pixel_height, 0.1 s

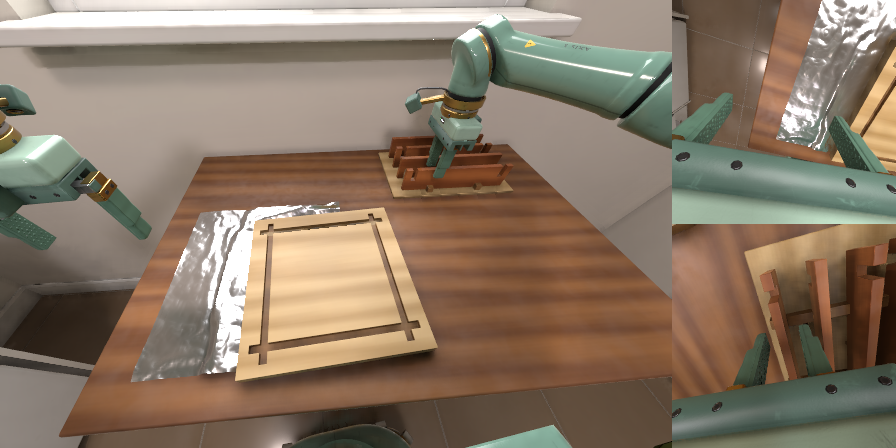R 227 307 427, 0 100 -1, -8 1 100, 35. L -318 230 177, 0 100 0, 99 0 14, 110. Base. Head -10 50. Camera 377, 0 77 64, 100 0 0

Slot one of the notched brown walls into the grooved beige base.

R431174049500500500500 L090232146 B500500500 E501500
